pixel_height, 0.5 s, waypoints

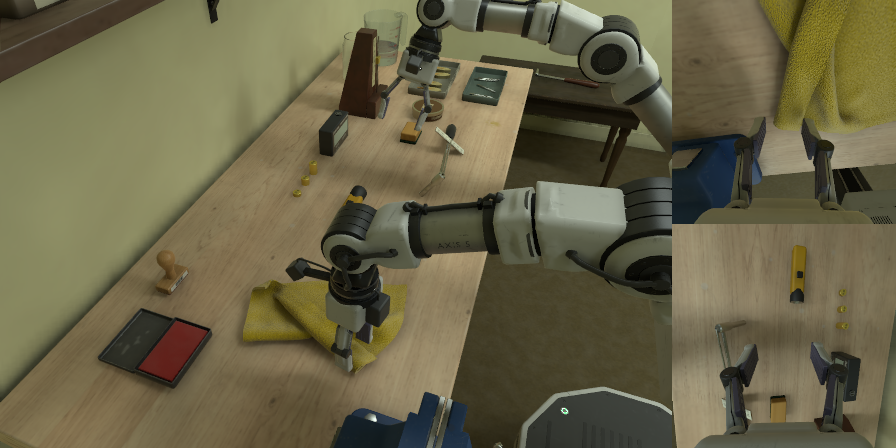R 125 529 951, -28 93 -25, -93 -21 30, 67. L 16 639 465, 0 100 0, 54 0 84, 47. Camera 687, -1 65 76, 100 2 0

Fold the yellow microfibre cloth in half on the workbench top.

R400118158500500500500 L358352025500520500500
